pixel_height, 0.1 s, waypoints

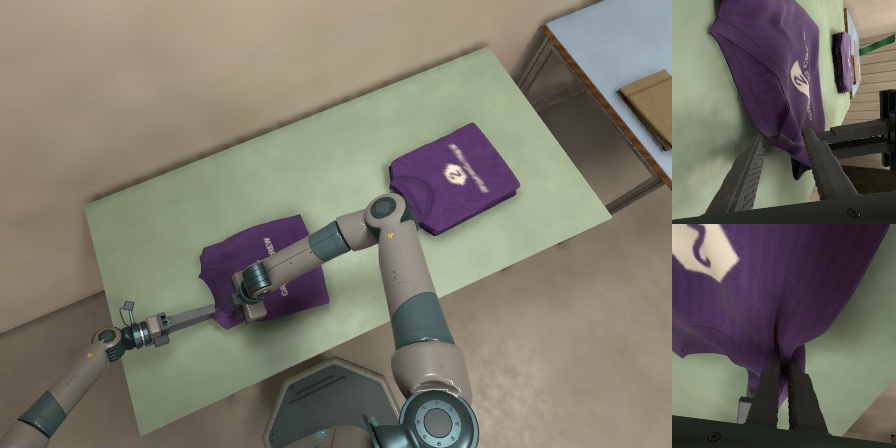R -322 1167 143, -43 88 -19, 41 0 -91, 10. L -404 1174 146, 82 43 37, 40 -90 17, 46. Base. Camera 1234, -3 94 33, 100 3 0

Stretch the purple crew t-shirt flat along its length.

R236312068501500499496 L213310055500500500500 B500500500
